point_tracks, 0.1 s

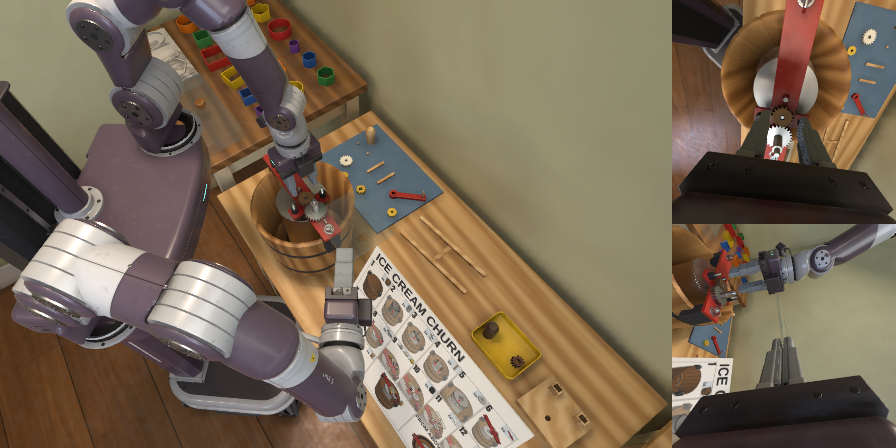R 15 56 764, 4 -86 51, -7 -51 -86, 3. L -74 -88 985, 7 51 86, 84 -50 23, 39. Base. Camera 1078, -8 -51 -86
0: (341.1, 326.0, 0.703)
1: (344.2, 259.3, 0.774)
2: (343.5, 253.1, 0.754)
10: (292.5, 145.8, 0.882)
11: (312.5, 175.8, 0.991)
12: (289.0, 188.9, 0.978)
base: (0.000, 0.000, 0.000)

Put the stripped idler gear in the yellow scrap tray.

0: (340.3, 325.9, 0.703)
1: (343.4, 258.7, 0.772)
2: (342.7, 253.3, 0.755)
10: (291.5, 145.9, 0.883)
11: (311.9, 175.8, 0.992)
12: (288.4, 189.0, 0.979)
